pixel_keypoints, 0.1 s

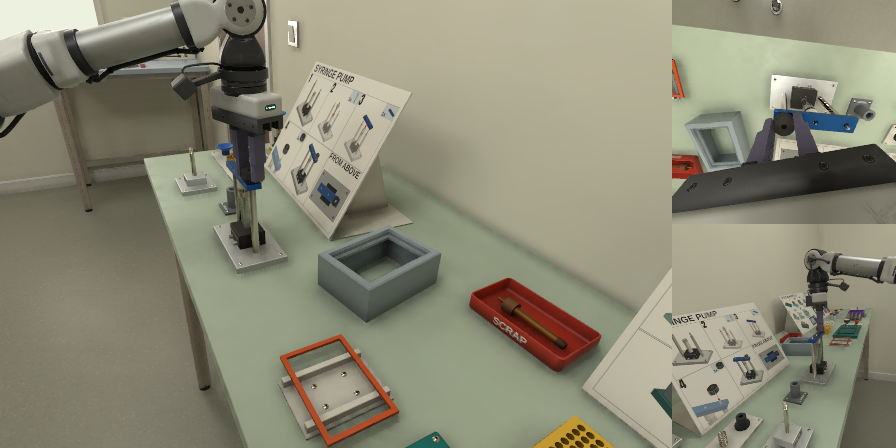R -134 -84 639, -3 88 47, -74 -34 58, 26. Base. Camera 397, 3 -88 -48

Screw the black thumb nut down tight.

R408301500426427492403411507 B500500500
